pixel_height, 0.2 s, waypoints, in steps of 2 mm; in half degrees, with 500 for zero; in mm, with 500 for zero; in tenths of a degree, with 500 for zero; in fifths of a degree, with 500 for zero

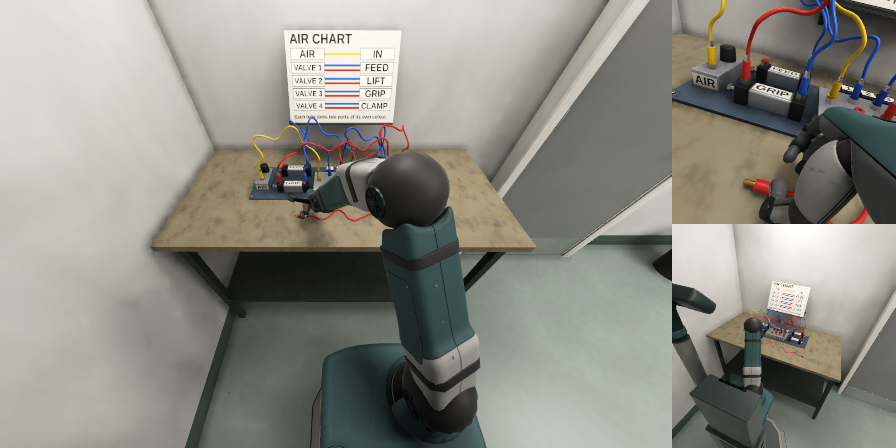R -125 594 588, -48 88 6, 12 0 99, 12, tips 17 28 106, 18 66 107, 6 43 74. Base. Head 0 49. Camera 1473, 0 75 66, 100 0 0

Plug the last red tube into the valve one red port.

R301212434500500500501t500501499i500500500m500500500 B500500500 E500500
